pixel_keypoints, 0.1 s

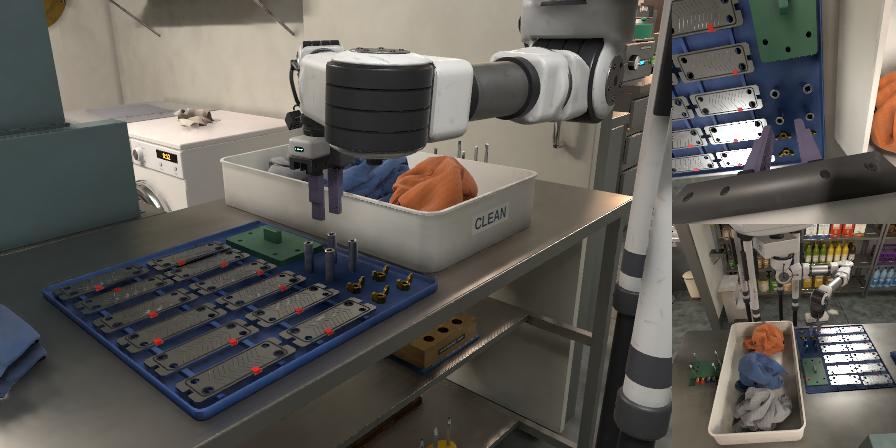R -14 -24 920, 3 94 33, 65 -27 71, 30. Base. Camera 403, -3 -94 -33

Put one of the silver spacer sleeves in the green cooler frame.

R491374551481484556505476543 B500500500
